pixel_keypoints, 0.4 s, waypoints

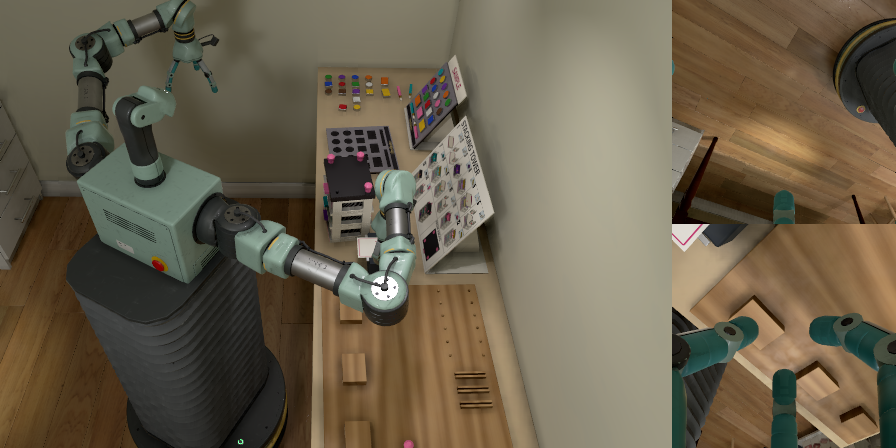R 133 76 1519, -1 67 74, 37 69 -62, 40, tips 0 -28 147, 24 14 147, -24 14 146. L -452 -453 1865, -2 68 74, 88 36 -31, 142, tips 0 82 147, 71 -41 147, -71 -41 147. Base. Camera 1391, 2 -67 -74

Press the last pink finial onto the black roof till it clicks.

R565586445555616449565645447i500500500m500499500 L351235500 B500500500
